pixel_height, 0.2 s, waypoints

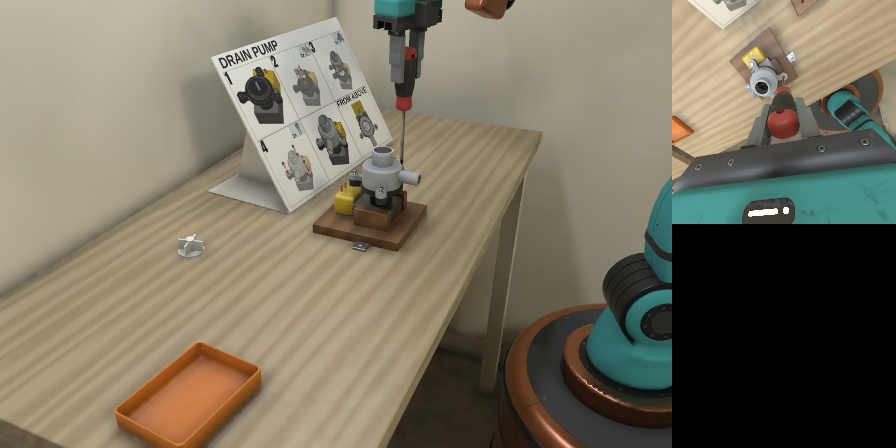R 111 268 1005, 0 100 0, 71 0 70, 32. Camera 526, 0 48 88, 100 0 0

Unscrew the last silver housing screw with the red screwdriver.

R405068264500538500490
